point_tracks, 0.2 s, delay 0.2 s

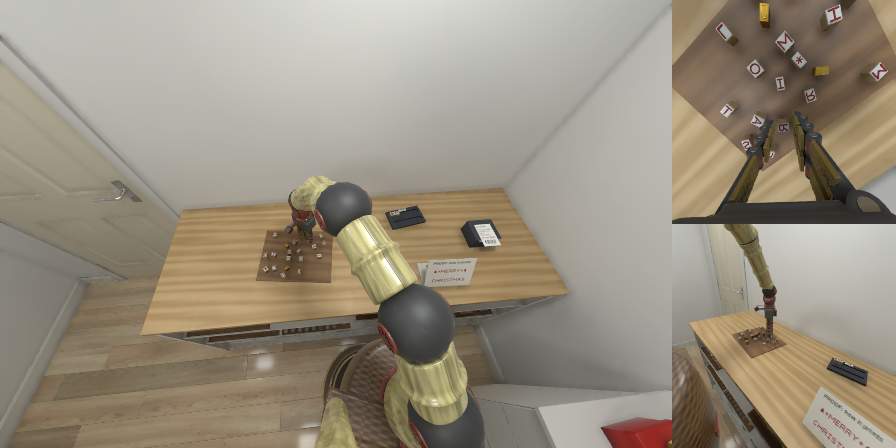R -133 63 1064, -1 55 84, -78 -53 34, 28. Base. Camera 1833, 0 -55 -84
0: (303.6, 222.5, 0.963)
1: (310.2, 239.5, 1.056)
2: (302.6, 233.8, 1.072)
base: (0.000, 0.000, 0.000)

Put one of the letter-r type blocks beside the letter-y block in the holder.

0: (304.0, 224.3, 0.976)
1: (309.3, 240.1, 1.070)
2: (304.2, 236.3, 1.082)
